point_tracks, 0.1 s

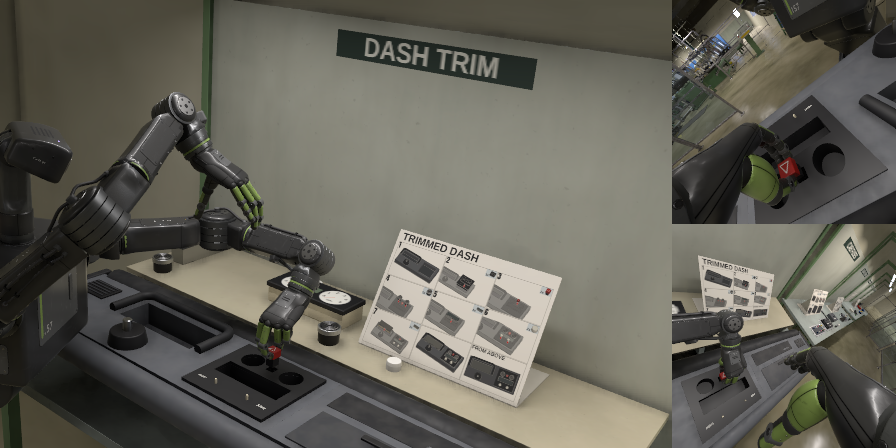R -211 -14 1516, -8 94 33, 99 12 -10, 96, tips 15 -12 123, 21 106 124, 4 106 125, -13 107 122, -28 104 102. L -138 274 1701, -11 94 32, 60 -20 77, 20, tips 15 -29 124, 23 -64 125, 6 -64 125, -10 -42 56, -22 -42 51. Base. Camera 887, 8 -94 -33
0: (228.6, 156.2, 1.477)
1: (197.6, 212.6, 1.522)
2: (255.7, 219.5, 1.511)
3: (0.015, -0.012, 0.123)
4: (0.021, 0.106, 0.124)
5: (0.004, 0.106, 0.125)
6: (-0.013, 0.107, 0.122)
7: (-0.028, 0.104, 0.102)
10: (276.3, 298.4, 1.662)
11: (278.0, 345.5, 1.716)
12: (265.7, 351.4, 1.685)
13: (0.015, -0.029, 0.124)
14: (0.023, -0.064, 0.125)
15: (0.006, -0.064, 0.125)
16: (-0.010, -0.042, 0.056)
17: (-0.022, -0.042, 0.051)
base: (0.000, 0.000, 0.000)

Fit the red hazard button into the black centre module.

0: (228.5, 156.2, 1.477)
1: (197.5, 212.6, 1.522)
2: (255.6, 219.4, 1.511)
10: (276.3, 300.1, 1.665)
11: (275.7, 348.1, 1.713)
12: (268.0, 351.9, 1.694)
13: (0.018, -0.057, 0.113)
14: (0.022, -0.048, 0.119)
15: (0.005, -0.049, 0.118)
17: (-0.021, -0.041, 0.052)
